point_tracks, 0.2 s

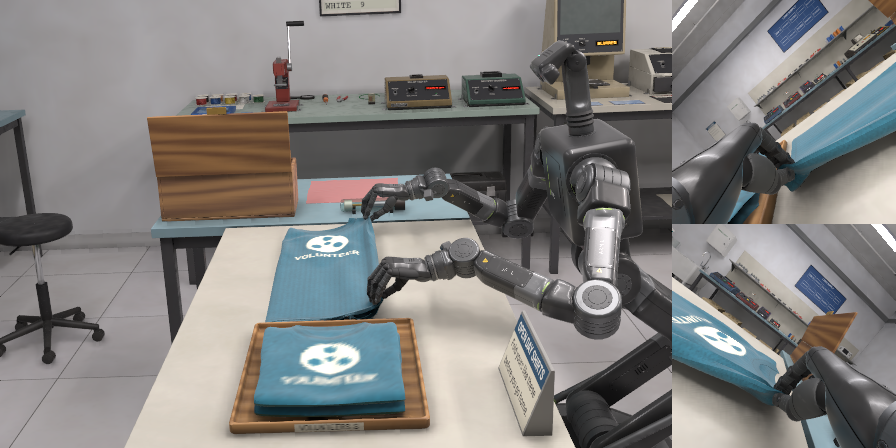R 96 -24 2500, -58 78 25, -81 -56 -17, 0, tips 16 37 125, 21 51 126, 5 53 126, -12 47 122, -27 49 109. L 89 163 1913, -58 77 25, 81 56 17, 0, tips 15 -38 125, 22 -52 126, 5 -50 126, -13 -47 122, -28 -49 109. Base. Camera 783, -4 -95 -30
0: (391.6, 183.1, 2.470)
1: (370.2, 216.9, 2.501)
2: (364.6, 213.0, 2.498)
3: (0.016, 0.037, 0.125)
4: (0.021, 0.051, 0.126)
5: (0.005, 0.053, 0.126)
6: (-0.012, 0.047, 0.122)
7: (-0.027, 0.049, 0.109)
10: (406.3, 254.5, 1.884)
11: (377.8, 297.3, 1.915)
12: (370.7, 292.5, 1.912)
13: (0.015, -0.038, 0.125)
14: (0.022, -0.052, 0.126)
15: (0.005, -0.050, 0.126)
16: (-0.013, -0.047, 0.122)
17: (-0.028, -0.049, 0.109)
base: (0.000, 0.000, 0.000)

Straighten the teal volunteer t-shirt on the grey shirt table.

0: (391.5, 183.4, 2.470)
1: (370.7, 217.5, 2.502)
2: (365.2, 213.8, 2.499)
3: (0.020, 0.073, 0.106)
4: (0.019, 0.030, 0.116)
5: (0.005, 0.041, 0.120)
10: (405.9, 254.8, 1.884)
11: (378.7, 298.2, 1.916)
12: (371.4, 293.6, 1.912)
13: (0.020, -0.076, 0.106)
14: (0.018, -0.028, 0.115)
15: (0.005, -0.040, 0.119)
16: (-0.012, -0.047, 0.121)
